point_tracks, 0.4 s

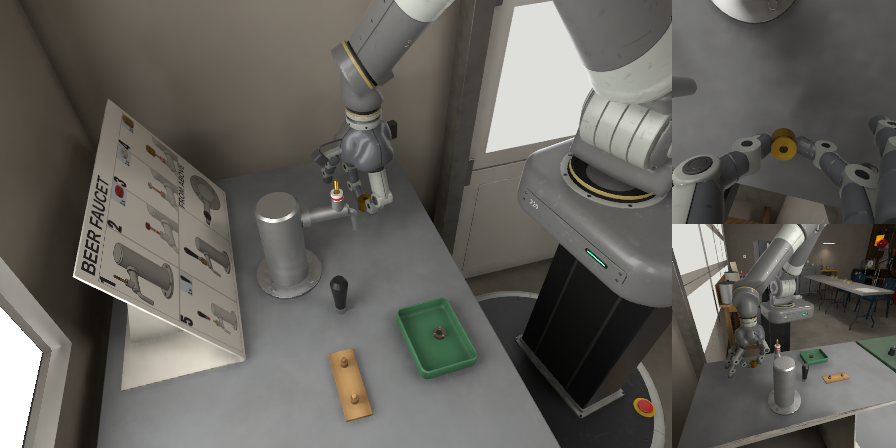R 56 -50 926, 5 71 70, -48 -60 64, 22, tips 0 -24 174, 30 100 174, 0 21 177, -30 101 174. Camera 678, -6 -71 -70
0: (363.2, 146.6, 0.842)
1: (369.7, 203.6, 0.913)
2: (358.5, 191.4, 0.940)
3: (0.000, -0.024, 0.174)
4: (0.030, 0.100, 0.174)
5: (0.000, 0.021, 0.177)
6: (-0.030, 0.101, 0.174)

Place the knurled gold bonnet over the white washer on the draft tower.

0: (360.2, 137.6, 0.817)
1: (365.2, 194.5, 0.893)
2: (357.3, 186.9, 0.910)
3: (0.000, 0.006, 0.160)
4: (0.030, 0.095, 0.176)
5: (0.000, -0.026, 0.149)
6: (-0.030, 0.095, 0.176)
